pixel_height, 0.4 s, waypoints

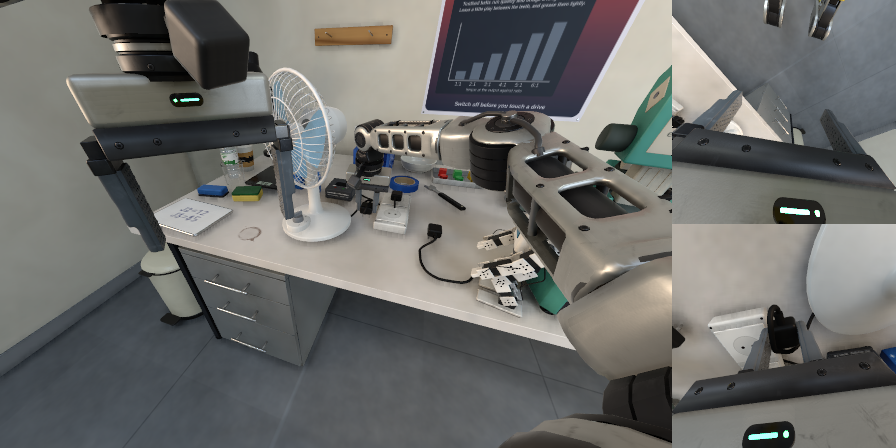R 90 337 589, 5 99 16, -96 0 29, 35. L -108 125 193, 0 100 0, -90 0 -44, 110. Camera 403, 0 56 83, 100 0 0

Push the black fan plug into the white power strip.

R373202076501502500490 L225218279500500500500
